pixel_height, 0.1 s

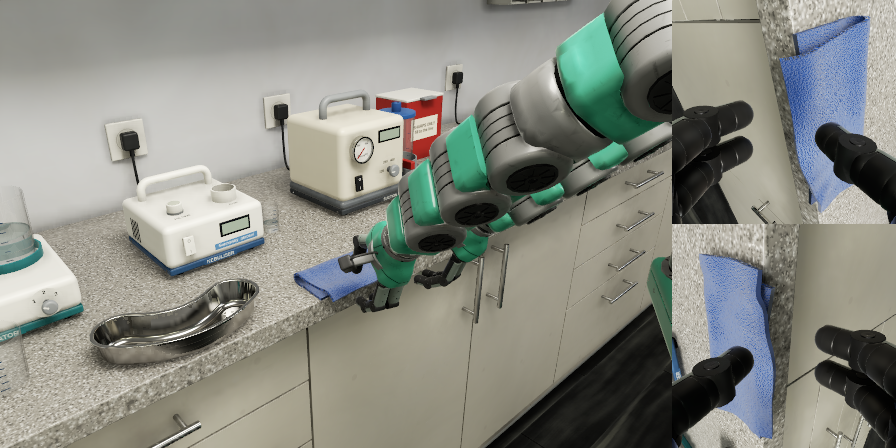R 126 433 806, -52 71 47, 54 70 -47, 35, tips 0 -27 146, 12 26 146, -12 26 147. L 33 430 736, -31 75 58, -30 -66 69, 36, tips 0 27 145, 12 -26 147, -12 -26 147. Camera 473, -1 41 91, 100 2 0

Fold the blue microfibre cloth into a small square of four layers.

R414264037500500501501t500500500i500500500m500500500 L363287036507488499501t500501500i500500500m500500500
